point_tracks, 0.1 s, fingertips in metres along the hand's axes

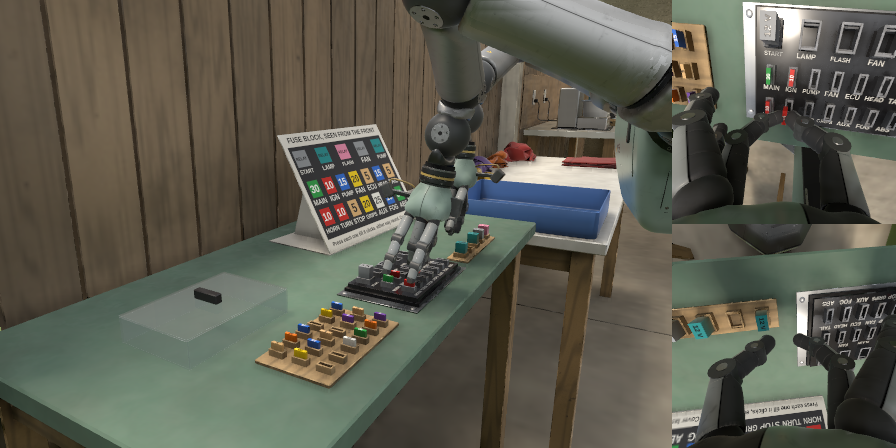R 255 5 1108, -6 99 15, -52 10 -85, 20, tips 0 -19 145, 23 102 129, 0 18 146, -23 102 129. L 146 70 927, -19 96 22, 51 -10 86, 0, tips 0 9 144, 23 -78 145, 0 -7 146, -23 -78 145. Base. Camera 373, -1 -97 -26
0: (458.3, 169.8, 1.090)
1: (456.0, 224.5, 1.125)
2: (450.0, 226.5, 1.091)
3 thumb: (0.000, -0.019, 0.145)
4 index: (0.023, 0.102, 0.129)
5 middle: (0.000, 0.018, 0.146)
6 ring: (-0.023, 0.102, 0.129)
10: (431.3, 197.7, 0.900)
11: (418.1, 261.1, 0.936)
12: (414.0, 262.9, 0.919)
13 thumb: (0.000, 0.009, 0.144)
14 index: (0.023, -0.078, 0.145)
15 middle: (0.000, -0.007, 0.146)
16 ring: (-0.023, -0.078, 0.145)
base: (0.000, 0.000, 0.000)

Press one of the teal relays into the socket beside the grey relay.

0: (465.0, 176.2, 1.110)
1: (462.8, 229.7, 1.146)
2: (457.0, 231.9, 1.111)
4 index: (0.023, 0.102, 0.130)
5 middle: (0.000, 0.019, 0.146)
6 ring: (-0.023, 0.102, 0.130)
10: (431.8, 201.9, 0.903)
11: (418.4, 264.8, 0.939)
12: (414.3, 266.8, 0.922)
13 thumb: (0.000, -0.011, 0.132)
15 middle: (0.000, 0.025, 0.125)
16 ring: (-0.023, -0.077, 0.145)
